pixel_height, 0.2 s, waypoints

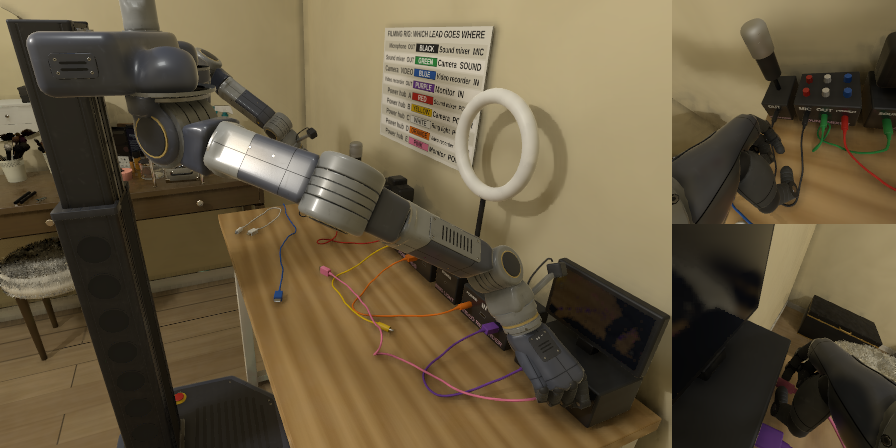R 367 539 486, 28 96 10, 36 -1 -93, 2, tips 19 34 106, 19 57 108, 7 45 63, -10 43 56, -22 42 51. L -62 466 1281, 19 95 -25, -54 -11 -83, 9, tips 17 -29 107, 18 -64 108, 6 -44 74, -10 -40 66, -21 -39 59. Base. Camera 567, 0 43 91, 100 0 0

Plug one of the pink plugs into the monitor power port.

R558396028500500500504t501497500i500503499m500499500r500500500l500500500 L316186101500500500499t500500500i500500500m500500500r500500500l500500500
